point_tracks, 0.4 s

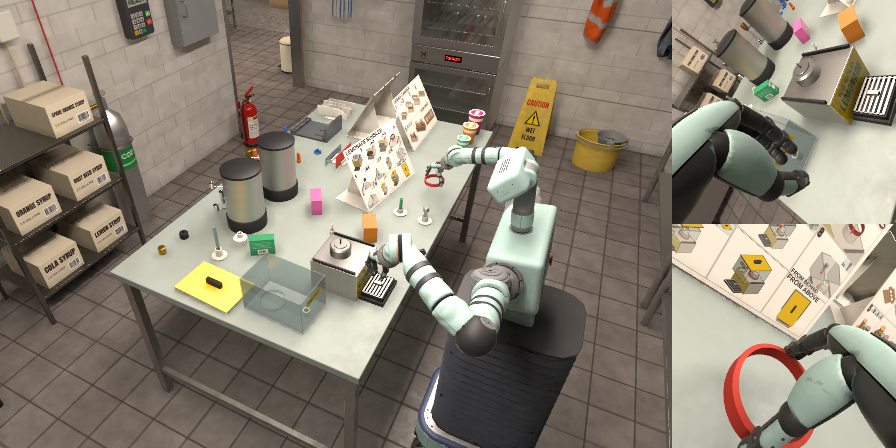R 459 -208 2271, -2 78 63, -50 -55 67, 81, tips 11 -11 102, 18 89 104, 5 95 103. L 124 149 1425, 0 79 61, 55 51 -66, 18, tips 13 -24 104, 18 -55 106, 3 -54 105. Base. Camera 1314, 0 -79 -61
0: (436.6, 156.5, 2.195)
1: (439.8, 183.9, 2.237)
2: (426.2, 173.4, 2.304)
3: (0.011, -0.011, 0.102)
4: (0.018, 0.089, 0.104)
5: (0.005, 0.095, 0.103)
10: (379.5, 242.2, 1.351)
11: (381.1, 277.2, 1.412)
12: (373.2, 269.7, 1.437)
13: (0.013, -0.024, 0.104)
14: (0.018, -0.055, 0.106)
15: (0.003, -0.054, 0.105)
base: (0.000, 0.000, 0.000)

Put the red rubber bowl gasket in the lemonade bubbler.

0: (426.8, 160.6, 2.121)
1: (430.2, 188.5, 2.165)
2: (415.8, 178.6, 2.226)
3: (0.016, -0.007, 0.104)
4: (0.018, 0.084, 0.106)
5: (0.004, 0.092, 0.105)
14: (0.017, -0.056, 0.105)
